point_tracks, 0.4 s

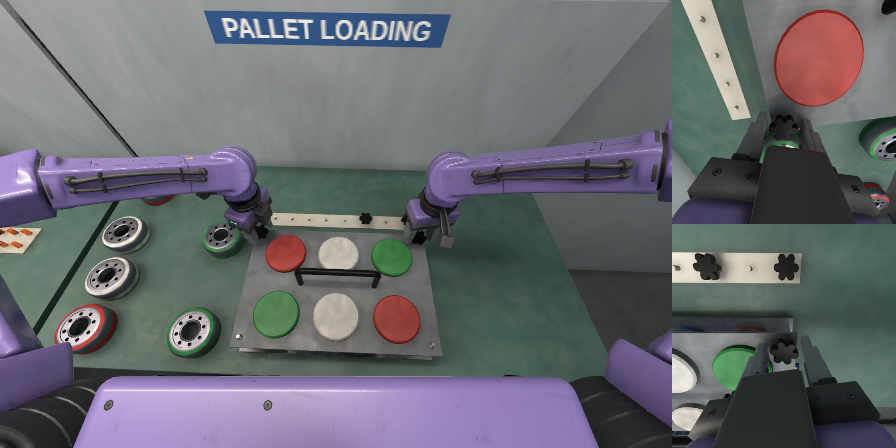R 199 29 625, 0 54 84, 99 -13 8, 48. L -184 18 635, 0 54 84, -37 78 -50, 47. Base. Head 0 57. Camera 646, 0 -54 -84
0: (434.0, 205.4, 0.524)
1: (404.3, 236.9, 0.623)
2: (431.4, 233.3, 0.628)
10: (245.0, 200.3, 0.534)
11: (252.0, 241.7, 0.618)
12: (266.2, 219.9, 0.652)
base: (0.000, 0.000, 0.000)
head: (0.001, 0.999)

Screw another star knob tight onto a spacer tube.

0: (434.4, 206.3, 0.524)
1: (411.7, 246.0, 0.610)
2: (424.6, 226.4, 0.640)
10: (244.9, 200.4, 0.533)
11: (265.5, 240.6, 0.619)
12: (253.4, 221.3, 0.649)
